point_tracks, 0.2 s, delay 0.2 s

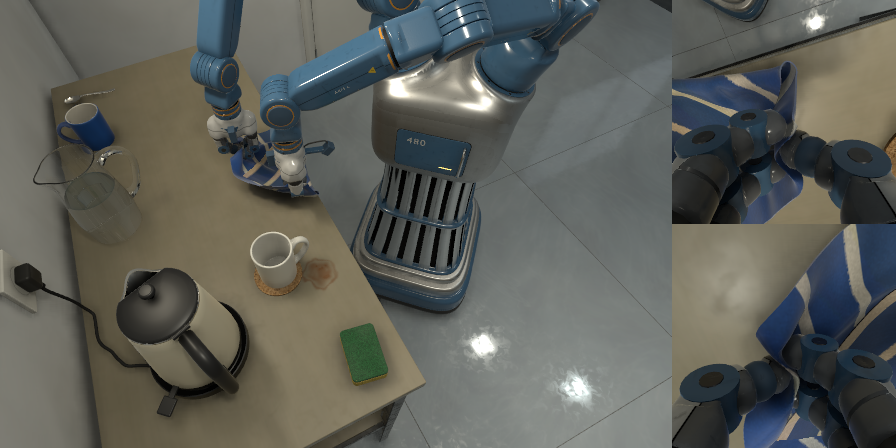R -228 -179 1007, 4 56 83, 98 -18 8, 0, tips 0 -7 110, 16 8 113, -16 9 113. L -89 -90 913, 4 56 83, 21 81 -55, 0, tips 0 9 111, 16 -8 113, -15 -8 114. Camera 1584, -4 -56 -83
0: (226.6, 108.9, 0.907)
1: (235.2, 148.9, 1.006)
2: (243.5, 147.4, 1.008)
3: (0.000, -0.007, 0.110)
4: (0.016, 0.008, 0.113)
5: (-0.016, 0.009, 0.113)
10: (286.7, 141.7, 0.813)
11: (294.7, 185.0, 0.907)
12: (293.3, 178.0, 0.918)
13: (0.000, 0.009, 0.111)
14: (0.016, -0.008, 0.113)
15: (-0.015, -0.008, 0.114)

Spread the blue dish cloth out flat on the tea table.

0: (233.2, 74.5, 0.871)
1: (241.1, 119.1, 0.971)
2: (250.0, 118.5, 0.971)
3: (0.000, -0.002, 0.107)
4: (0.015, 0.003, 0.110)
5: (-0.015, 0.004, 0.111)
10: (289.3, 116.6, 0.782)
11: (297.0, 164.3, 0.875)
12: (296.7, 157.2, 0.887)
13: (0.000, 0.006, 0.109)
14: (0.015, -0.004, 0.111)
15: (-0.015, -0.005, 0.111)
